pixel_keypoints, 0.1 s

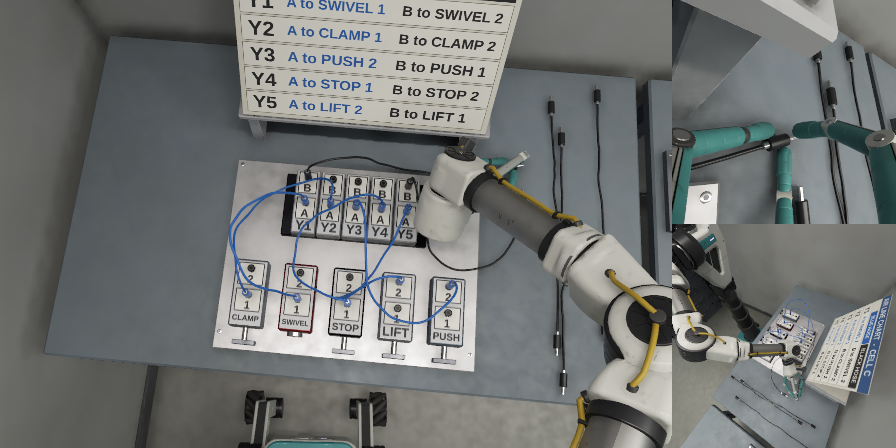R 336 -111 1127, 59 -32 74, 78 45 -43, 19, tips 0 -17 199, 14 8 198, -13 8 198. Base. Camera 1083, -1 -24 -97

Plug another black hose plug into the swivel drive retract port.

R647439504664409503680419505t500502500i498499500m502498499
